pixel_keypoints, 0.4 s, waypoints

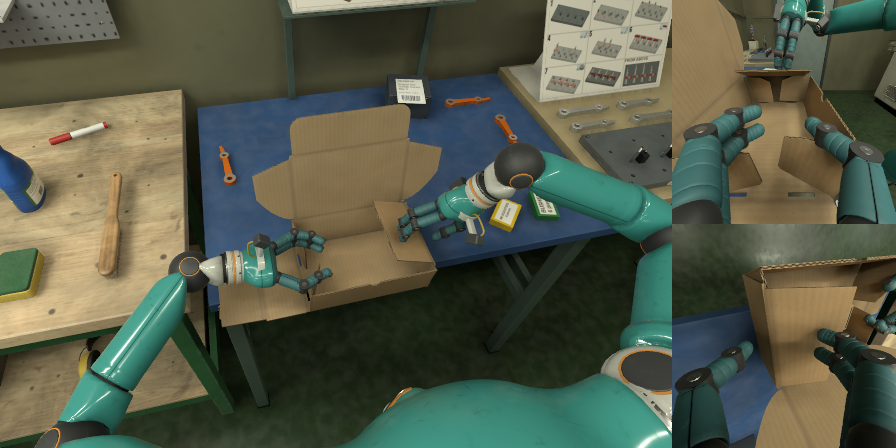R 169 18 830, -49 46 74, -86 -11 -51, 70, tips 0 -44 146, 12 44 146, -12 42 147. L -30 66 804, 95 -7 31, 24 80 -55, 46, tips 0 32 145, 12 -32 146, -12 -30 146. Base. Camera 1608, 3 -63 -78

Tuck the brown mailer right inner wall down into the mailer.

R601481518596521523554527544t500500499i500501501m500500500 L419562507486575504479529508t500502500m500498500 B500500500
